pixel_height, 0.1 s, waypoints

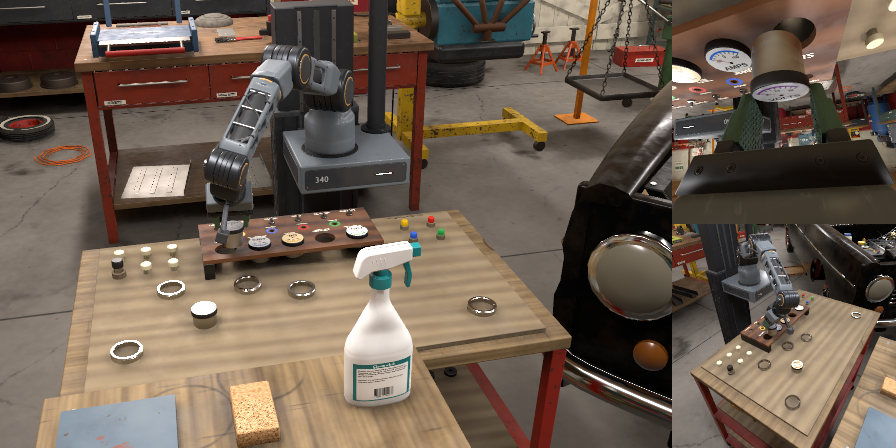R -232 703 1424, -8 83 55, -99 0 -14, 51. Base. Camera 845, 0 45 89, 100 0 0

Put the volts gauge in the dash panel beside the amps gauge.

R223219131500505500487 B500500500
